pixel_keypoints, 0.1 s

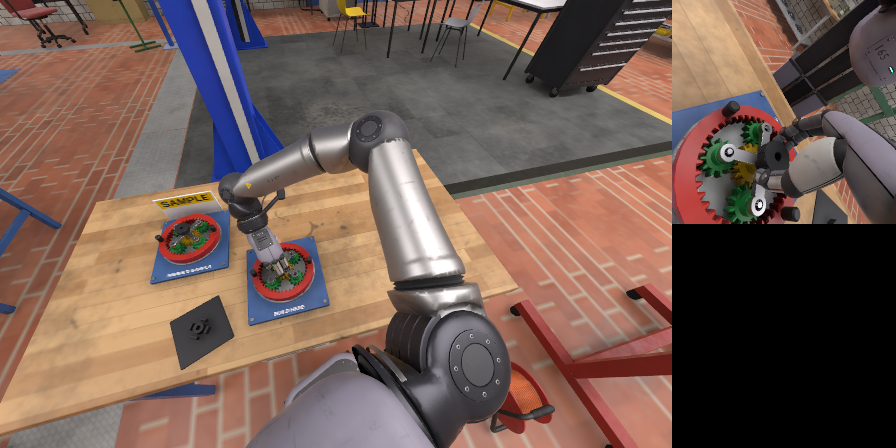R -140 96 561, 0 58 81, 51 70 -50, 33, tips 16 16 105, 20 60 105, 6 61 105, -8 37 47. Base. Head -35 54. Camera 588, 0 -59 -81

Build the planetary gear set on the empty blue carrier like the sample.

R431518499431550489454564509t497493499i500508500m500506500r500498505 B500500500
